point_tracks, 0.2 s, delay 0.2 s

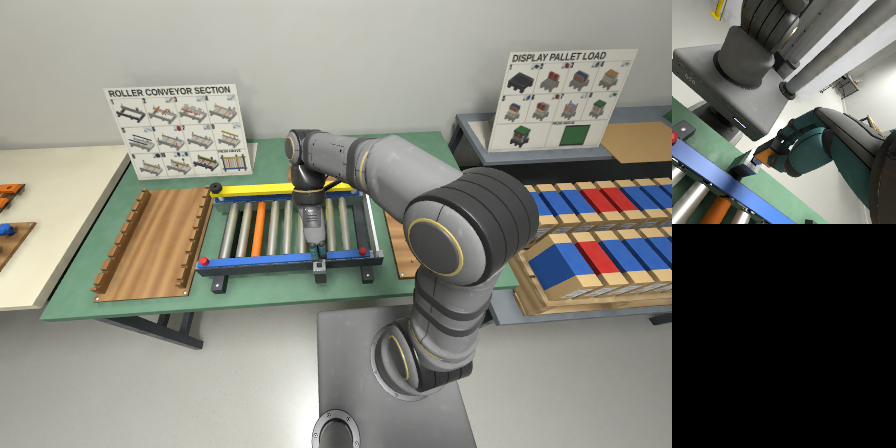R -37 55 541, 0 56 83, 3 82 -56, 13, tips 13 26 104, 21 50 105, 6 52 105. Base. Camera 1466, 0 -57 -82
0: (314.1, 215.7, 0.442)
1: (318.2, 241.2, 0.550)
2: (318.0, 254.2, 0.532)
3: (0.013, 0.026, 0.104)
4: (0.021, 0.050, 0.105)
5: (0.006, 0.052, 0.105)
base: (0.000, 0.000, 0.000)

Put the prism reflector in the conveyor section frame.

0: (312.3, 219.1, 0.443)
1: (316.3, 246.3, 0.548)
2: (316.5, 254.4, 0.537)
3: (0.015, 0.040, 0.099)
4: (0.019, 0.042, 0.103)
5: (0.005, 0.046, 0.103)
